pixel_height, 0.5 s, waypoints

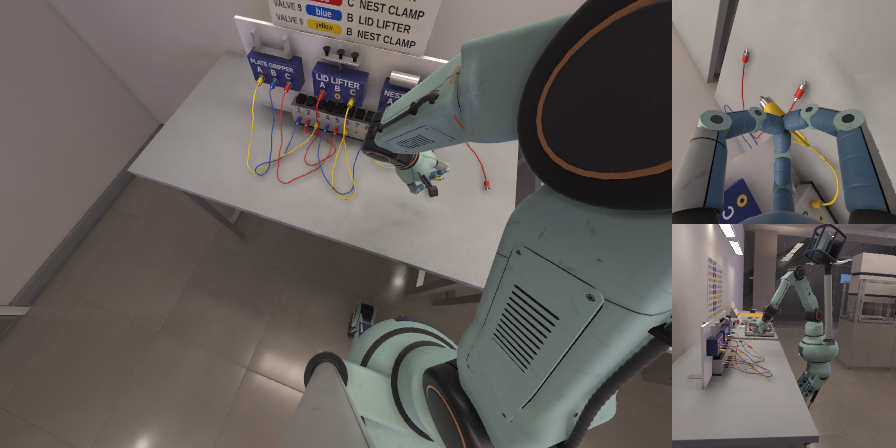R 256 523 348, 65 75 15, -76 62 18, 1, tips 0 -8 130, 9 2 133, -8 3 133. Base. Head 18 68. Camera 661, 0 93 37, 100 0 0

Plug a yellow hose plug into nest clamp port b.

R414163159497436492499t500505497i486495489m514494489 B500500500 E499500
